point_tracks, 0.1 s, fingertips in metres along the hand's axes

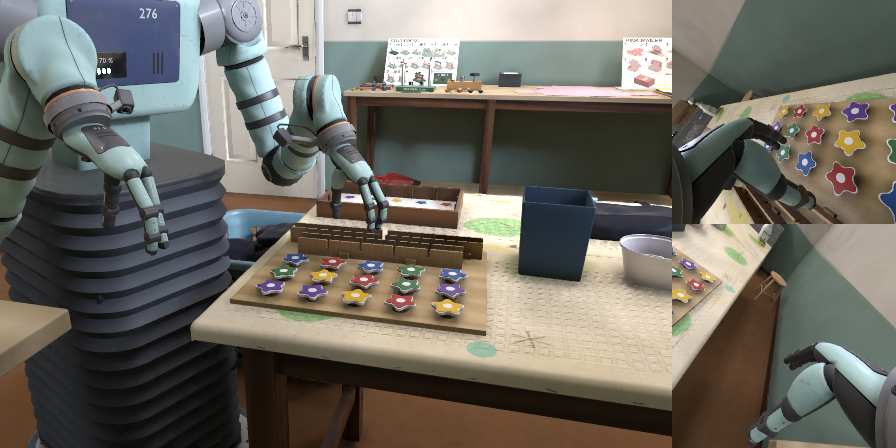R -218 7 578, 0 95 33, 77 21 -61, 81, tips 13 -10 103, 18 89 104, 3 89 105. L 29 -9 855, 0 94 33, -70 -23 68, 70, tips 13 2 105, 18 -80 106, 3 -81 105. Base. Camera 364, 0 -95 -32
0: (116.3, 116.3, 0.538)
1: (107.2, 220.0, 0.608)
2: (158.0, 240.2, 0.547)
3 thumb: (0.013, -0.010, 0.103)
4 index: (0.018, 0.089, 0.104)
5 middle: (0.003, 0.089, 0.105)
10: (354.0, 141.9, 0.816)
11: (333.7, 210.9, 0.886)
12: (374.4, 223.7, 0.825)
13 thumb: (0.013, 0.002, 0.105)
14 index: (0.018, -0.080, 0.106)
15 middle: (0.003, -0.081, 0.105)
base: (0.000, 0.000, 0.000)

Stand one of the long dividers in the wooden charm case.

0: (116.5, 116.4, 0.539)
1: (107.4, 220.0, 0.608)
2: (158.2, 240.2, 0.547)
10: (357.5, 142.4, 0.820)
11: (343.3, 211.8, 0.886)
12: (370.7, 222.9, 0.833)
13 thumb: (0.013, -0.009, 0.105)
14 index: (0.018, -0.069, 0.106)
15 middle: (0.003, -0.069, 0.105)
